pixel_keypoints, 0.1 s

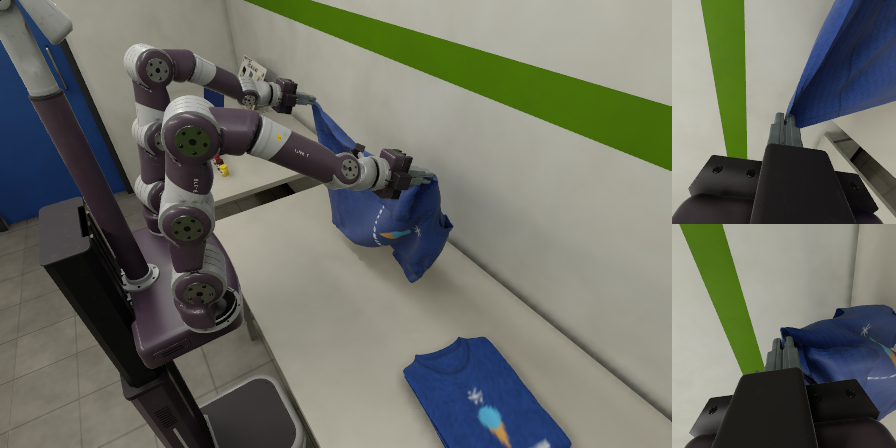R 196 -107 878, 85 -3 53, -24 87 43, 4. L -81 -398 1264, 80 -8 60, -27 84 47, 3. Base. Camera 1034, -5 -78 -63

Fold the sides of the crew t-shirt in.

R535446518576452523574463517 L436325506466344514469329512 B500500500
